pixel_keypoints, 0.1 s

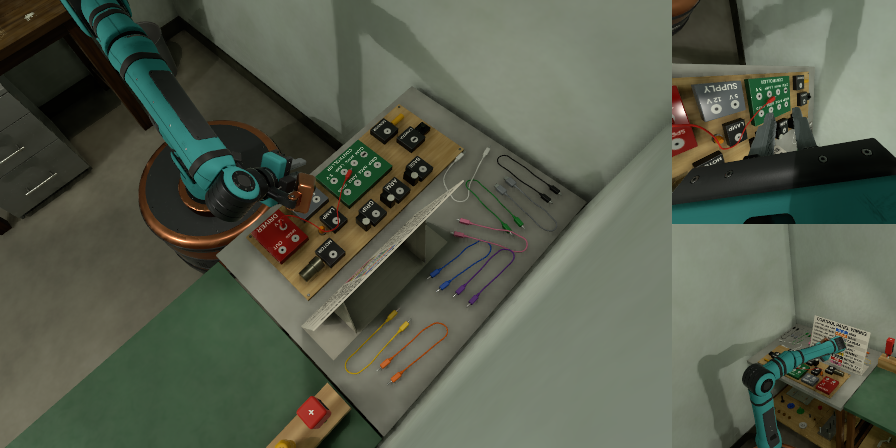R -88 -129 981, 49 -33 81, 25 -83 -49, 24. Camera 1019, -7 -43 -90

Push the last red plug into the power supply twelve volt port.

R431434500461428500465403501
